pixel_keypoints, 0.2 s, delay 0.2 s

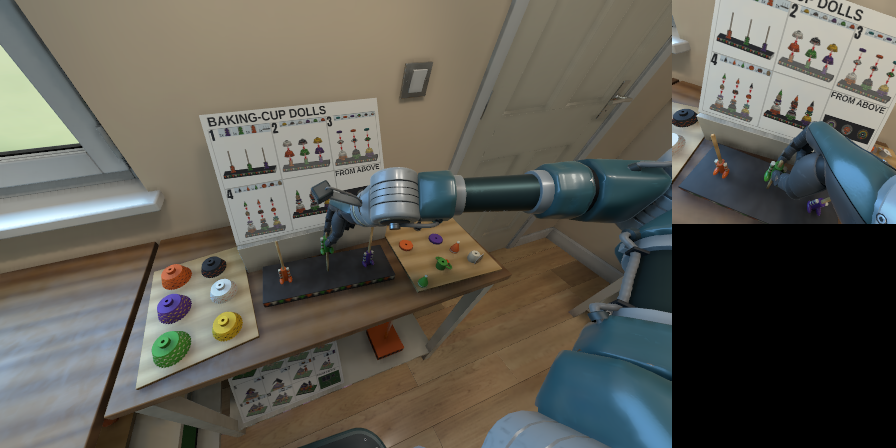R -18 30 511, -35 72 60, -19 -68 71, 3, tips 16 33 124, 16 57 126, 6 44 66, -10 42 59, -22 41 53. Base. Head -14 43. Camera 1283, 0 -73 -68

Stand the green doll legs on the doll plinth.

R510477555492537553491530543t501507498i501493498m500500500r500499500l500500500 B500500500
